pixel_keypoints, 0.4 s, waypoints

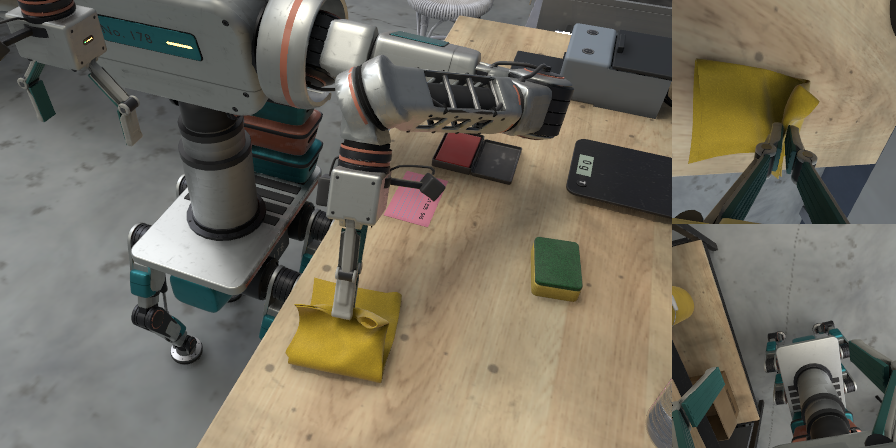R -358 -137 877, 0 72 69, -92 -27 28, 144. L 11 102 776, -13 96 25, -22 22 -95, 5. Camera 1580, 0 -72 -69

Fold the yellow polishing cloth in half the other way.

R230245500 L526447528513579545517565547
